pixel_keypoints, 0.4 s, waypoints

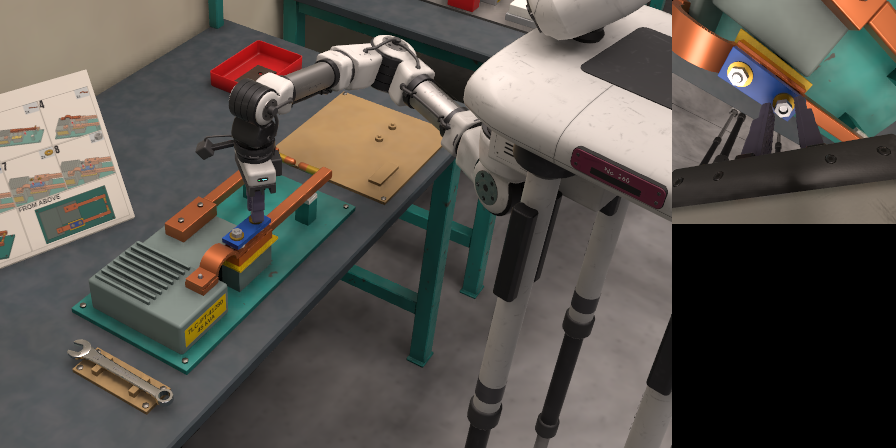R -144 -26 1680, -4 78 63, -30 -61 73, 24. Base. Camera 2044, 5 -77 -63

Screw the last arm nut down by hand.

R418395500423482506415473494 B501500500
